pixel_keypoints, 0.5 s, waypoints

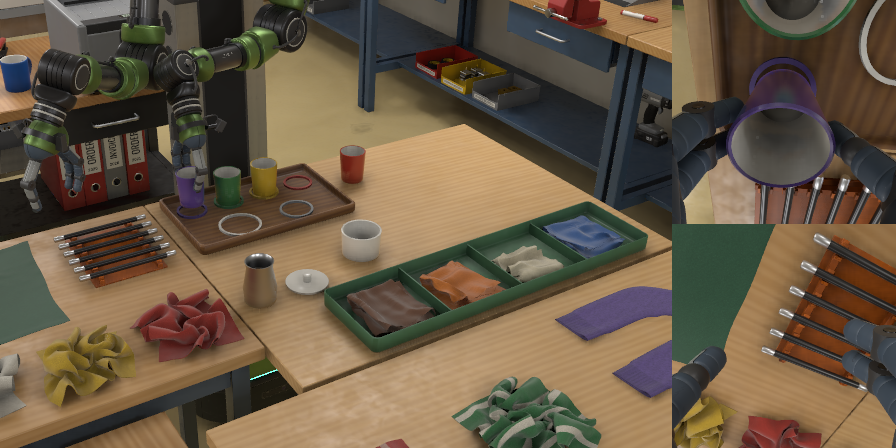R -540 -59 1737, -1 86 51, 48 -44 76, 79, tips 0 -49 145, 12 48 147, -12 48 146. L -317 -98 1974, -7 88 47, 53 43 -73, 52, tips 0 34 145, 12 -34 146, -12 -35 146. Base. Camera 1003, 1 -86 -50

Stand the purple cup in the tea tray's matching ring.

R211368500201470499239436501t500500500i500500500m500501500 L355359501361443504351427498t500488497i500511498m500512498 B500500500
